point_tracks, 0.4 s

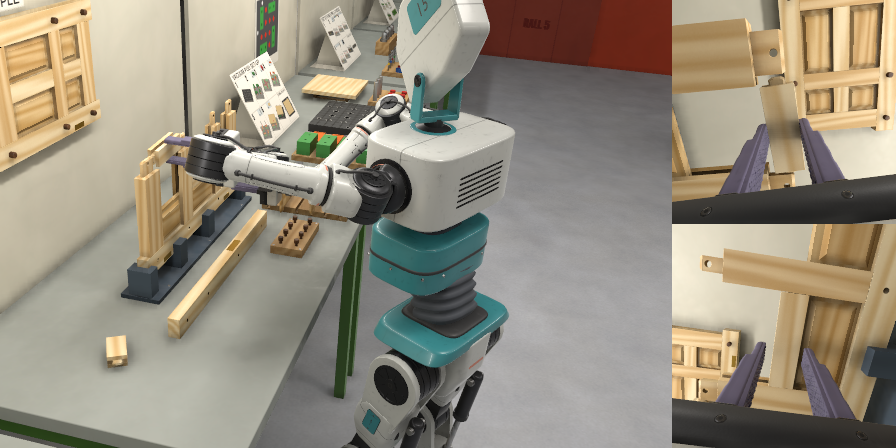R -309 -139 1885, -97 -16 19, -6 89 44, 47. L -392 -176 1671, -97 -16 19, 5 -87 -49, 39. Base. Camera 939, 6 -89 -45
0: (262.5, 177.8, 1.862)
1: (219.9, 159.7, 1.870)
2: (220.2, 182.8, 1.899)
10: (217.8, 156.4, 1.649)
11: (169.8, 137.6, 1.657)
12: (171.4, 160.4, 1.686)
base: (0.000, 0.000, 0.000)

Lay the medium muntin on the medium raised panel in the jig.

0: (262.5, 177.9, 1.862)
1: (220.0, 159.7, 1.869)
2: (220.3, 182.8, 1.899)
10: (217.8, 159.1, 1.651)
11: (169.9, 142.6, 1.662)
12: (171.5, 161.6, 1.686)
